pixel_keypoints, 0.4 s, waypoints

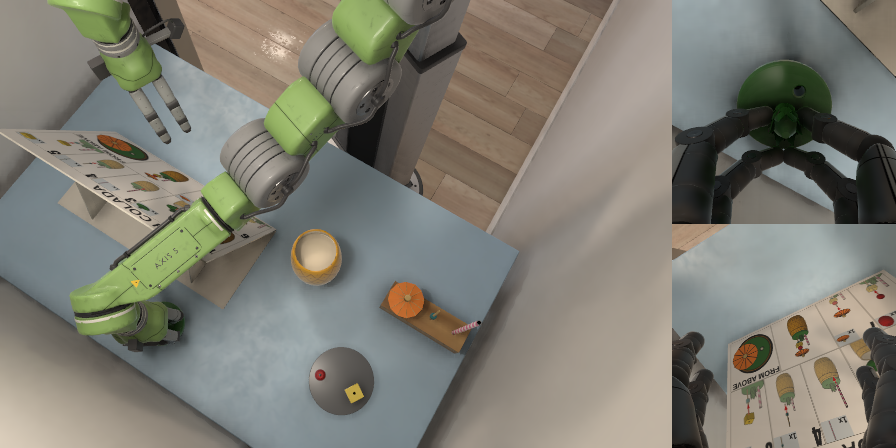R -302 -210 863, -2 29 96, 55 80 -23, 126, tips 18 -74 147, 18 74 147, -18 74 147, -18 -74 147. L -333 202 981, -1 34 94, 100 -8 4, 17, tips 18 17 145, 18 -16 144, -18 -6 141, -18 6 141. Base. Camera 1040, 2 -29 -96

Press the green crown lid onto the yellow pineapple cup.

R291245500298262500339360500 L292639455323655460311657461t500488496i500517494m500505498r500495498 B501500500
